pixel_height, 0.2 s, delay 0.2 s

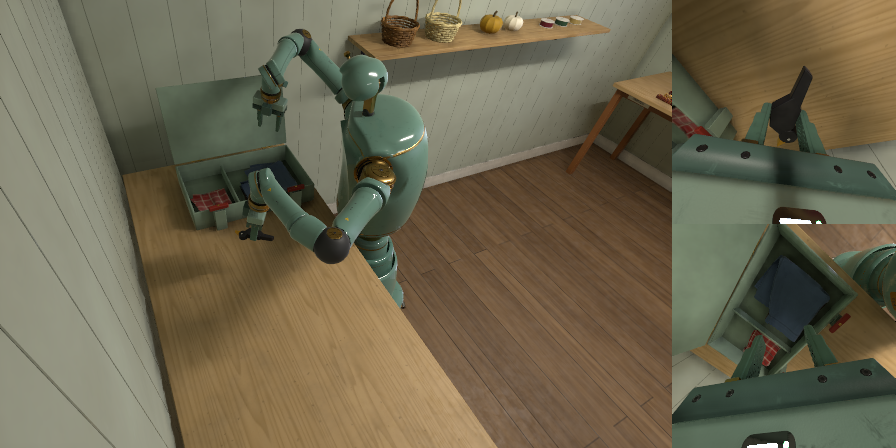R -169 786 1279, -8 98 15, 97 11 -20, 55. L -168 933 881, -15 99 2, -8 1 -100, 35. Base. Camera 1103, 7 70 71, 100 -10 0

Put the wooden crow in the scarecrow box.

R268124317 L237209173502479501485 B500500500
